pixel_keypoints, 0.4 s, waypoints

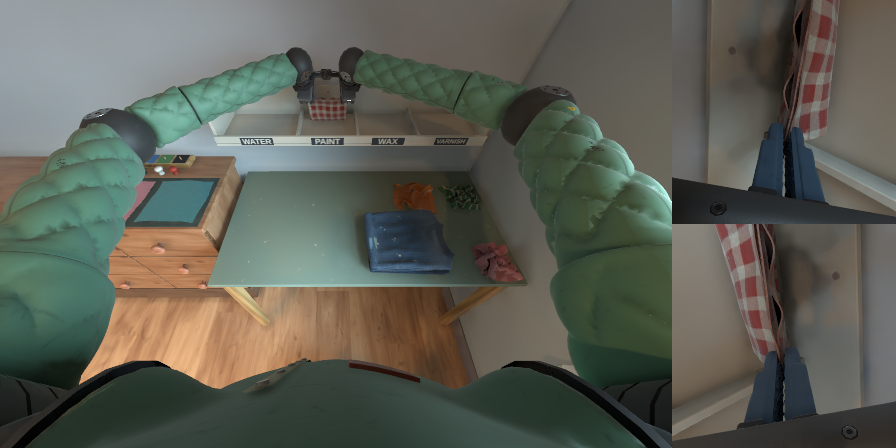R 29 -501 891, -11 -8 99, -9 -99 -9, 4. L -97 -500 889, 9 -8 99, -9 99 9, 4. Base. Head 0 52. Camera 1621, 0 -61 -79

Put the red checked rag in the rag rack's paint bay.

R511308511506333509506328510 L468307506475332505475326506 B500500500
